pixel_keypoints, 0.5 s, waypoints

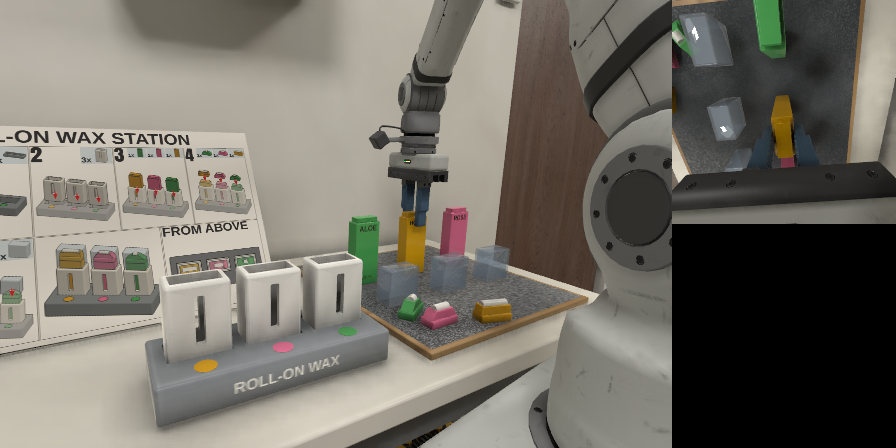R 147 -11 758, -2 98 21, -53 -19 83, 24. Camera 261, 3 -98 -21

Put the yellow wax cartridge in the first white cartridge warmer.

R581375493580473506573471481
